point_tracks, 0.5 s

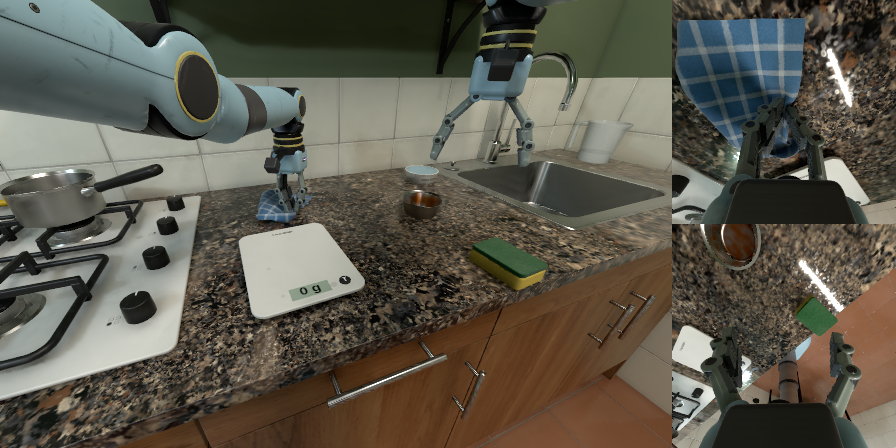R 228 -102 435, 0 88 48, 91 20 -36, 104. L -104 -41 657, 0 88 48, 97 12 -22, 3. Head 24 29. Camera 289, 0 -88 -48
0: (496.4, 76.2, 0.377)
1: (435.1, 156.1, 0.457)
2: (519.0, 164.7, 0.412)
10: (288.9, 158.1, 0.599)
11: (297.3, 207.0, 0.654)
12: (288.6, 206.0, 0.659)
head: (0.422, 0.501)

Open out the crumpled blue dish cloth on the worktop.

0: (496.2, 76.4, 0.377)
1: (435.1, 156.2, 0.457)
2: (518.9, 164.8, 0.413)
10: (287.3, 155.0, 0.596)
11: (295.4, 204.2, 0.652)
12: (287.8, 203.4, 0.656)
